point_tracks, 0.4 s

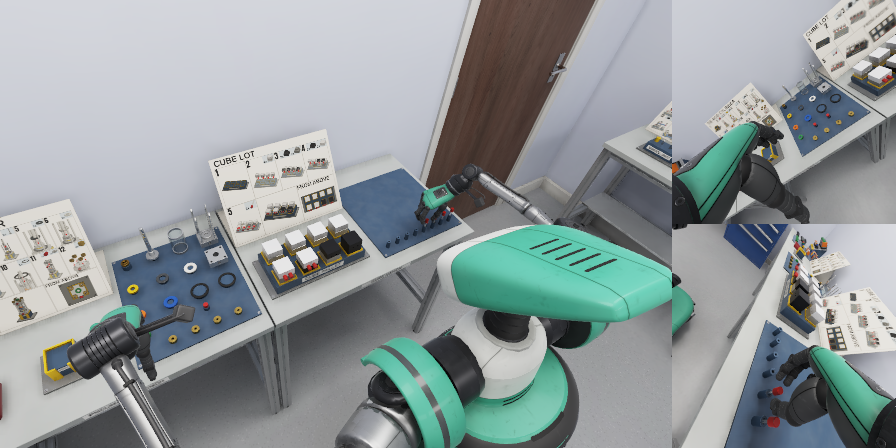R 322 -19 1356, -10 60 80, -96 16 -24, 25, tips 15 26 125, 24 67 126, 7 66 126, -10 40 66, -21 39 60. L -350 222 705, -6 69 72, 51 64 -57, 96, tips 15 12 123, 21 -106 124, 4 -106 125, -13 -107 122, -28 -104 102. Base. Camera 1017, 6 -69 -72
0: (437.3, 195.1, 1.261)
1: (432.7, 216.5, 1.362)
2: (421.0, 218.5, 1.351)
3: (0.015, 0.026, 0.125)
4: (0.024, 0.067, 0.126)
5: (0.007, 0.066, 0.126)
6: (-0.010, 0.040, 0.066)
7: (-0.021, 0.039, 0.060)
10: (120.4, 310.0, 0.619)
11: (150.4, 372.4, 0.672)
12: (135.9, 320.1, 0.738)
13: (0.015, 0.012, 0.123)
14: (0.021, -0.106, 0.124)
15: (0.004, -0.106, 0.125)
16: (-0.013, -0.107, 0.122)
17: (-0.028, -0.104, 0.102)
base: (0.000, 0.000, 0.000)

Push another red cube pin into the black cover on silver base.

0: (437.1, 195.8, 1.263)
1: (432.2, 217.2, 1.364)
2: (421.0, 219.1, 1.354)
3: (0.015, 0.029, 0.125)
4: (0.024, 0.064, 0.126)
5: (0.007, 0.063, 0.126)
6: (-0.010, 0.041, 0.065)
10: (120.3, 310.0, 0.619)
11: (150.3, 372.4, 0.672)
12: (135.8, 320.1, 0.739)
